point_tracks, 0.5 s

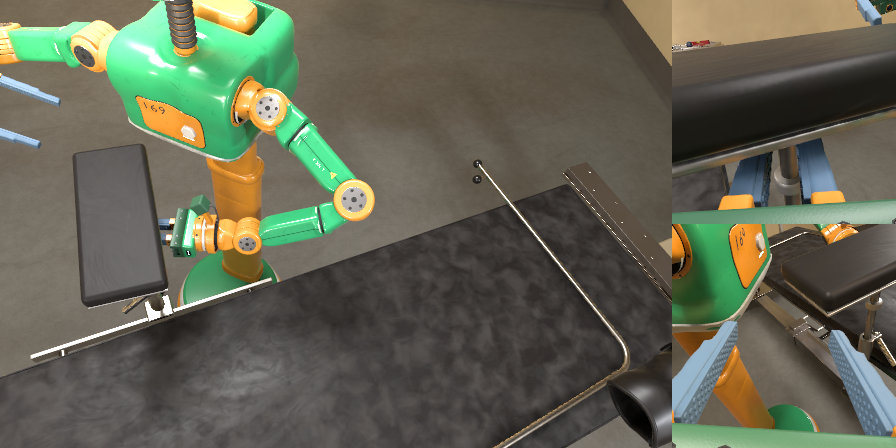R -537 -188 863, 90 31 32, -20 92 -33, 80. L -386 10 835, -99 -5 -10, -1 -83 55, 16. Camera 1058, 13 -55 -83
0: (-32.9, 94.2, 0.825)
1: (52.9, 97.6, 0.879)
2: (30.5, 144.0, 0.846)
10: (186.9, 232.0, 0.847)
11: (120.0, 220.5, 0.845)
12: (115.2, 237.3, 0.825)

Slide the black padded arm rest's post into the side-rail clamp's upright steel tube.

0: (-32.8, 94.0, 0.825)
1: (53.1, 97.5, 0.879)
2: (30.6, 143.8, 0.846)
10: (191.1, 248.1, 0.895)
11: (126.7, 241.3, 0.888)
12: (124.4, 250.5, 0.877)
